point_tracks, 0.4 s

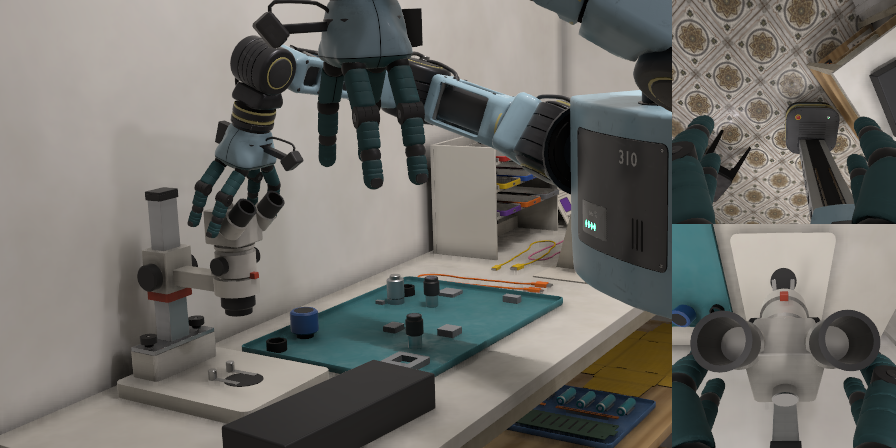R -144 -13 1552, -21 90 37, -58 19 -80, 112, tips 18 -63 131, 19 65 131, -19 62 131, -19 -62 131. L 28 -54 922, 5 98 20, -28 -18 94, 112, tips 19 66 131, 19 -66 131, -19 -66 131, -19 66 131. Base. Camera 567, -5 -98 -20
0: (248.6, 134.4, 1.508)
1: (262.4, 205.3, 1.604)
2: (201.9, 222.4, 1.500)
3: (0.018, -0.063, 0.131)
4: (0.019, 0.065, 0.131)
5: (-0.019, 0.062, 0.131)
6: (-0.019, -0.062, 0.131)
10: (362.0, 13.4, 0.897)
11: (345.9, 149.2, 0.984)
12: (394.8, 169.2, 0.860)
13: (0.019, 0.066, 0.131)
14: (0.019, -0.066, 0.131)
15: (-0.019, -0.066, 0.131)
16: (-0.019, 0.066, 0.131)
base: (0.000, 0.000, 0.000)

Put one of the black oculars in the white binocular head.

0: (247.8, 128.1, 1.506)
1: (260.9, 199.8, 1.601)
2: (202.0, 216.0, 1.499)
4: (0.019, 0.062, 0.131)
5: (-0.019, 0.063, 0.131)
6: (-0.019, -0.063, 0.131)
10: (361.7, 13.5, 0.897)
11: (345.5, 149.3, 0.984)
12: (394.4, 169.1, 0.860)
